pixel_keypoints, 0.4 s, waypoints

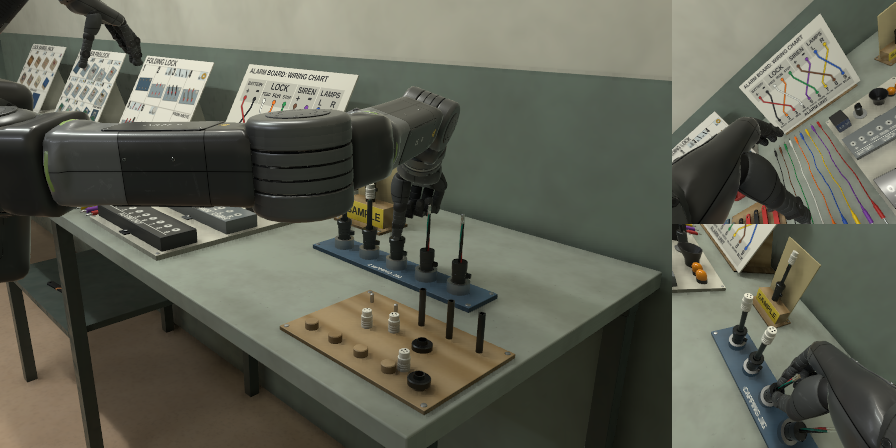R 100 8 980, -17 93 34, 27 -28 92, 0, tips 15 36 124, 16 58 125, 6 44 75, -10 40 66, -21 39 59. L -467 -338 1280, 0 95 32, -74 22 -64, 96, tips 15 12 123, 21 -106 124, 4 -106 125, -13 -107 122, -28 -104 102. Base. Camera 1197, 0 -95 -32

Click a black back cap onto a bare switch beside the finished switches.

R577403503560513505562508500t500500500i500500500m500500500r500500500l500500500 L269165500 B500500500
